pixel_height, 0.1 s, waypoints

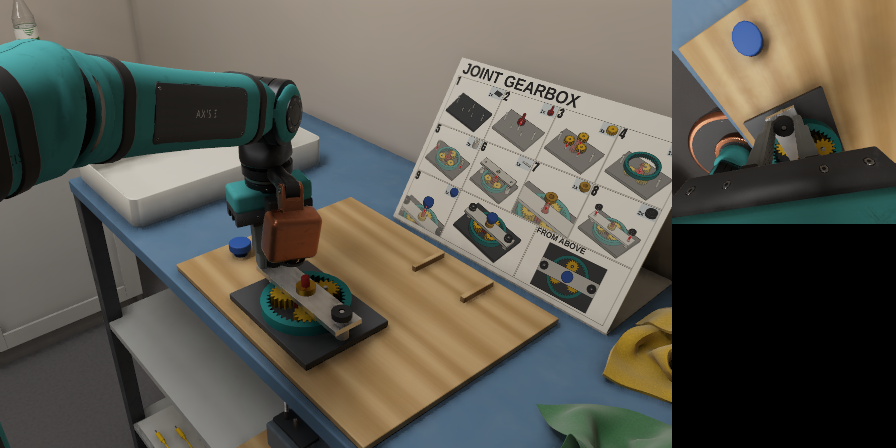R -94 523 785, 0 100 -1, 91 0 42, 26. Camera 591, 0 51 86, 100 1 0

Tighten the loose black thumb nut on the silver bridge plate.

R272255068501522499474
